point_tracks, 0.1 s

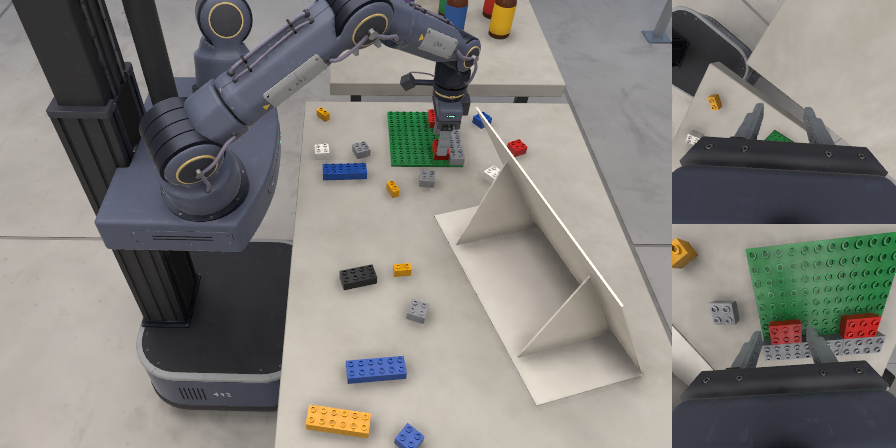R 230 -186 1242, 0 66 75, 2 -75 66, 61. L 74 -431 1361, 0 67 74, 84 -41 36, 55. Base. Camera 851, 0 -67 -75
0: (447.7, 93.2, 1.152)
1: (441.4, 150.9, 1.215)
2: (437.6, 126.9, 1.269)
10: (367.4, -3.5, 1.272)
11: (378.1, 40.0, 1.375)
12: (352.6, 49.2, 1.348)
base: (0.000, 0.000, 0.000)

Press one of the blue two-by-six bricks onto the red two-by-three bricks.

0: (438.6, 92.5, 1.120)
1: (432.6, 152.3, 1.182)
2: (428.9, 126.8, 1.238)
10: (367.4, -3.4, 1.272)
11: (378.1, 40.0, 1.375)
12: (352.6, 49.3, 1.348)
